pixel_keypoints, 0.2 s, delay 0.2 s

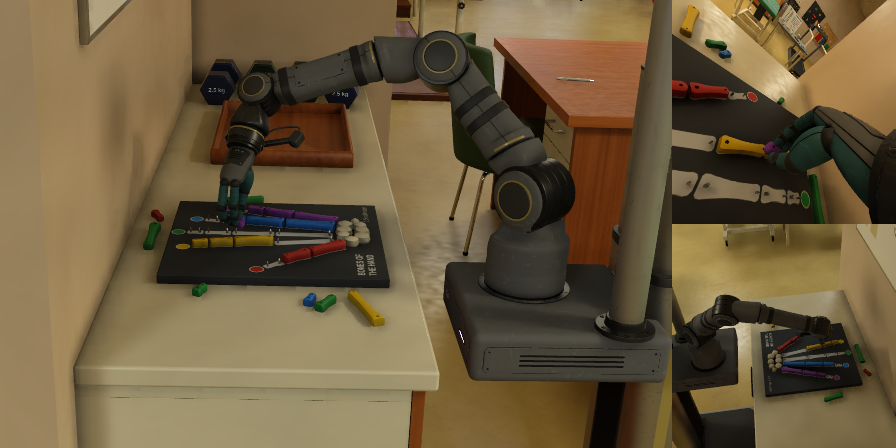R -166 -10 1704, -6 96 29, -35 25 -90, 8, tips 13 28 104, 18 48 105, 4 48 105. Base. Camera 658, 4 -93 -35

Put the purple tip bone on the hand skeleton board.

R401382501402486499396491503t501508498i500495498m500498499 B498397499
